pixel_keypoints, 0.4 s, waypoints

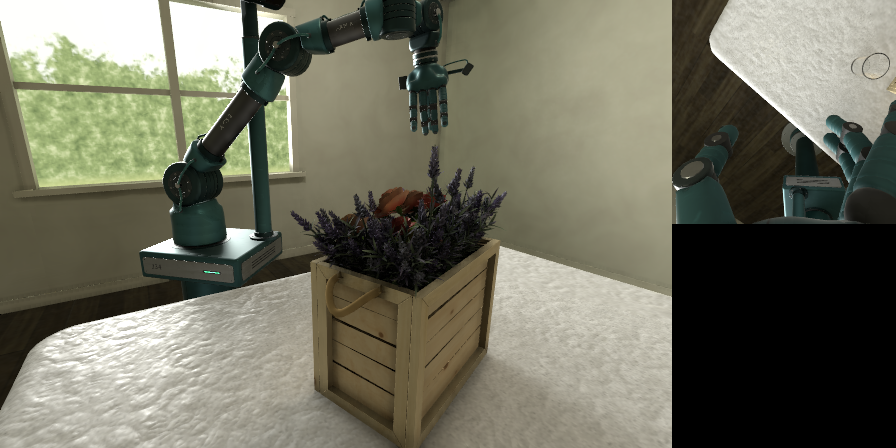R 247 -256 876, 17 94 30, -29 34 -90, 93, tips 0 -59 145, 35 100 132, 12 52 147, -12 52 147, -35 100 132. Camera 361, -1 -97 -25

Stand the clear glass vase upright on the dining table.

R593306467604375461592386482t500502499i500503497m500502500r500502500l500503497
